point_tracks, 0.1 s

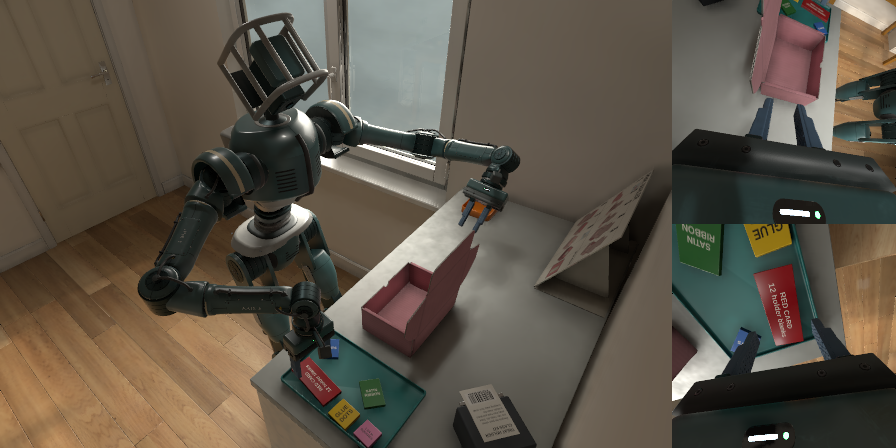R -57 328 999, 3 81 58, -76 40 -51, 74. L 371 4 1174, -48 88 3, -77 -44 46, 30. Base. Camera 920, -4 -81 -59
0: (307.4, 327.3, 0.929)
1: (326.0, 350.1, 1.023)
2: (294.9, 372.4, 0.975)
10: (488.9, 186.5, 1.171)
11: (459.6, 220.4, 1.186)
12: (476.2, 228.3, 1.163)
base: (0.000, 0.000, 0.000)

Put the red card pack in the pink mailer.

0: (309.2, 333.8, 0.945)
1: (327.5, 355.8, 1.039)
2: (296.6, 377.6, 0.992)
10: (488.9, 186.5, 1.171)
11: (459.6, 220.4, 1.186)
12: (476.2, 228.4, 1.163)
